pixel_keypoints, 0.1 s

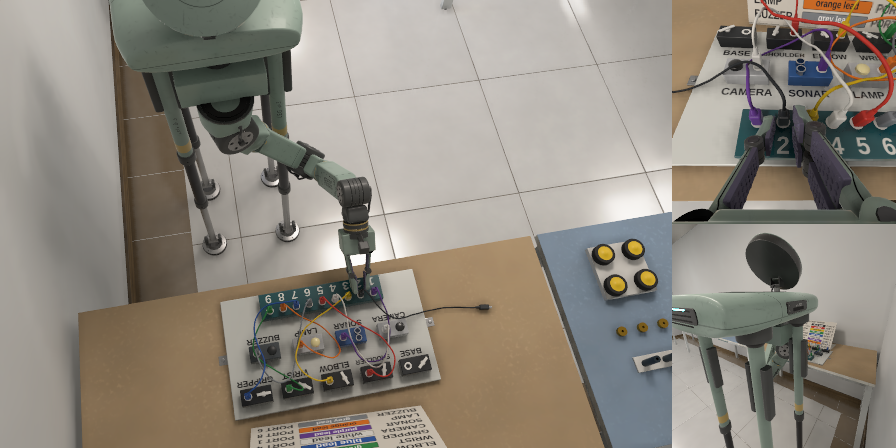R 62 153 1539, 8 94 33, -98 14 -16, 20. Base. Camera 1533, 6 -40 -92

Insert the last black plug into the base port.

R521514487530577491515581492 B500500500
